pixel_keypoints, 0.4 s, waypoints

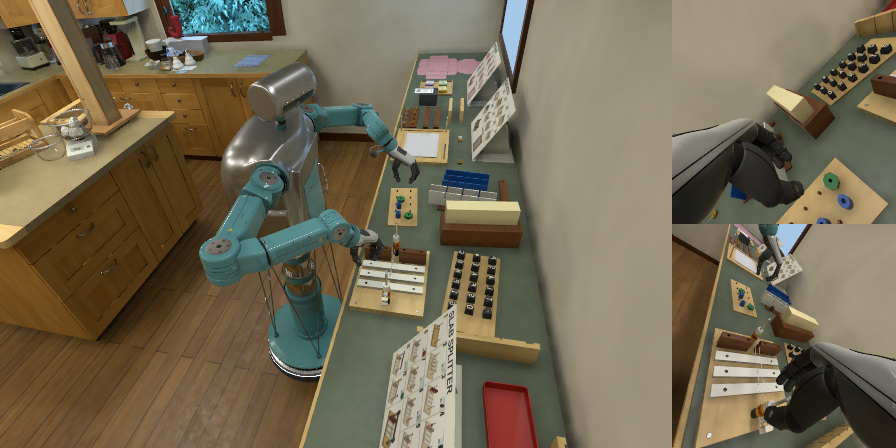R 89 104 1155, 9 77 63, 83 -42 38, 33, tips 15 23 124, 22 71 125, 4 71 125. L 268 -174 1508, 9 77 63, -96 -10 27, 31, tips 15 -24 125, 21 -70 126, 4 -70 125. Base. Camera 1893, -9 -77 -63

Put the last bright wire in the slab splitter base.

R527505501523555502534546499t500500500i500500500m500500500 L568391500562431499572433501t500500500i500500500m499500500 B511620521
